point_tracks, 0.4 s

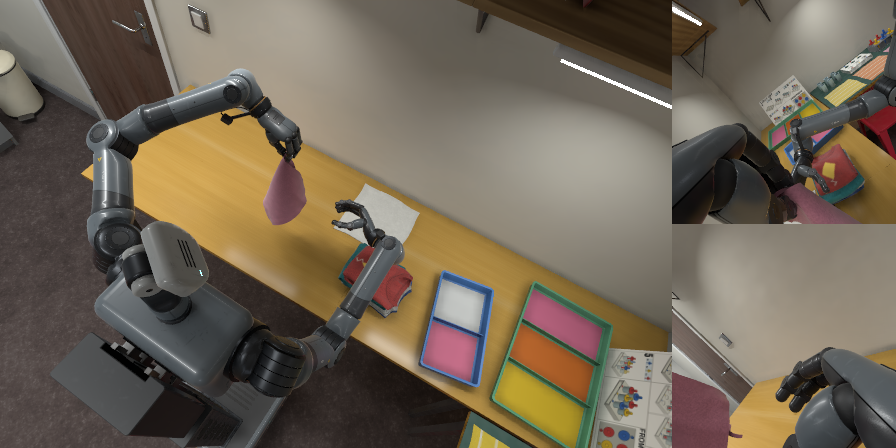R 6 -33 1260, -98 -13 14, 19 -84 51, 49, tips 16 14 123, 27 79 125, 6 80 125, -16 80 121. L -139 -193 1078, 10 59 80, -88 -32 35, 0, tips 15 -40 122, 24 -53 123, 6 -50 125, -13 -48 121. Base. Camera 2115, 11 -50 -86
0: (373.0, 217.6, 1.243)
1: (335.0, 221.8, 1.243)
2: (338.8, 204.5, 1.278)
3: (0.016, 0.014, 0.123)
4: (0.027, 0.079, 0.125)
5: (0.006, 0.080, 0.125)
6: (-0.016, 0.080, 0.121)
10: (276.5, 120.7, 0.982)
11: (283.0, 154.0, 1.082)
12: (288.9, 155.8, 1.075)
13: (0.015, -0.040, 0.122)
14: (0.024, -0.053, 0.123)
15: (0.006, -0.050, 0.125)
16: (-0.013, -0.048, 0.121)
base: (0.000, 0.000, 0.000)

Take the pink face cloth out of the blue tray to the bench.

0: (371.8, 217.6, 1.237)
1: (333.7, 222.1, 1.237)
2: (337.4, 204.7, 1.272)
4: (0.026, 0.080, 0.125)
5: (0.006, 0.079, 0.125)
6: (-0.015, 0.080, 0.121)
10: (276.4, 122.0, 0.980)
11: (282.4, 155.9, 1.078)
12: (287.8, 158.3, 1.069)
13: (0.022, -0.074, 0.104)
14: (0.022, -0.034, 0.114)
15: (0.006, -0.038, 0.119)
base: (0.000, 0.000, 0.001)
